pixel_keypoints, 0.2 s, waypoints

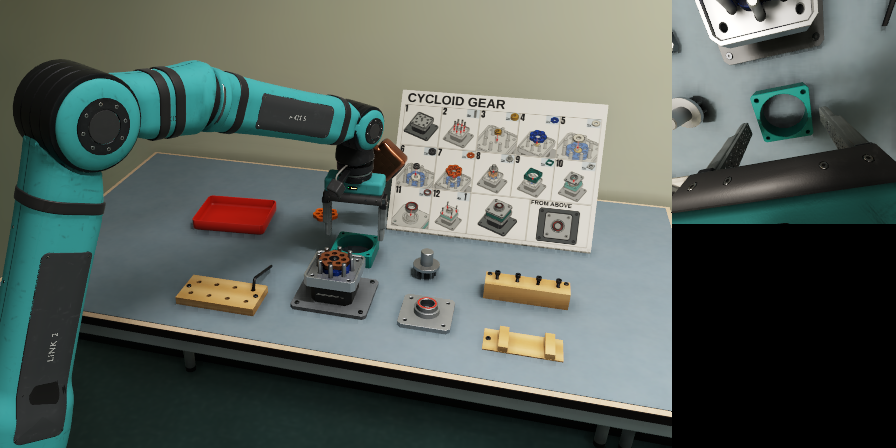R 37 14 1376, 0 87 49, -97 -11 20, 95. Camera 749, -1 -87 -49

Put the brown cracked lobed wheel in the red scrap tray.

R516407482543492489488490476
